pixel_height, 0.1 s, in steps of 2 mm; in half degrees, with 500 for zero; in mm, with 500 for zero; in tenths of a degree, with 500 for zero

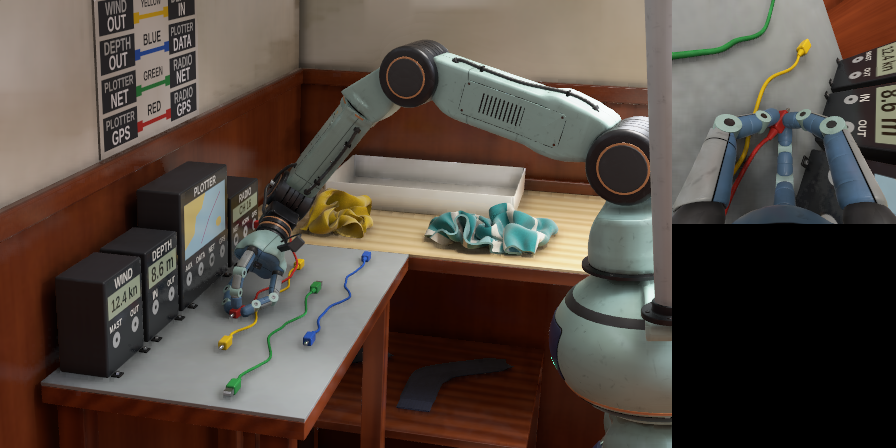R -154 650 1676, -33 57 -75, -91 -41 8, 8, tips 0 -14 145, 6 3 142, -12 9 146. Base. Camera 1487, 1 29 96, 100 -2 0

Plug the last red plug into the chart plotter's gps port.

R237299424500501500492t500508496i495497497m512488492 B500500500
